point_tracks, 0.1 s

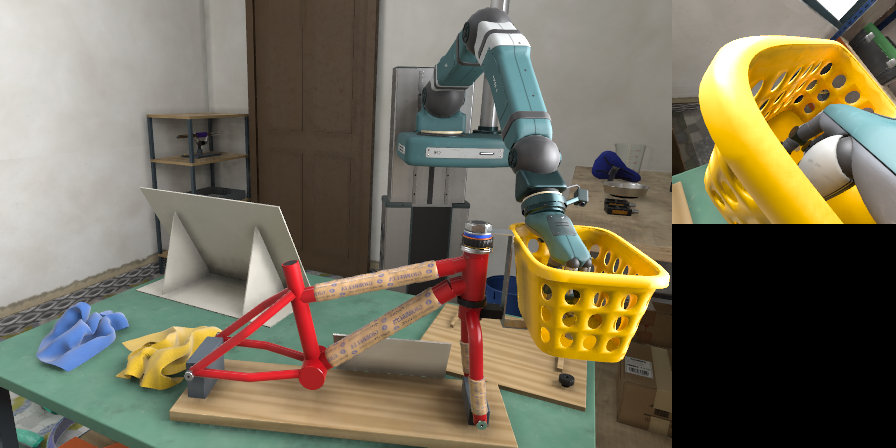R 341 122 734, -2 97 25, 5 25 -97, 7, tips 8 30 125, 23 60 126, 7 45 70. Base. Camera 1234, 2 -97 -26
0: (570.8, 226.9, 0.703)
1: (555.3, 299.6, 0.747)
2: (564.2, 307.0, 0.720)
3: (0.008, 0.030, 0.125)
4: (0.023, 0.060, 0.126)
5: (0.007, 0.045, 0.070)
base: (0.000, 0.000, 0.000)

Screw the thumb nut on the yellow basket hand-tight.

0: (571.1, 227.2, 0.703)
1: (555.6, 300.0, 0.746)
2: (564.1, 307.1, 0.721)
3: (0.005, 0.028, 0.124)
4: (0.026, 0.063, 0.125)
5: (0.007, 0.045, 0.069)
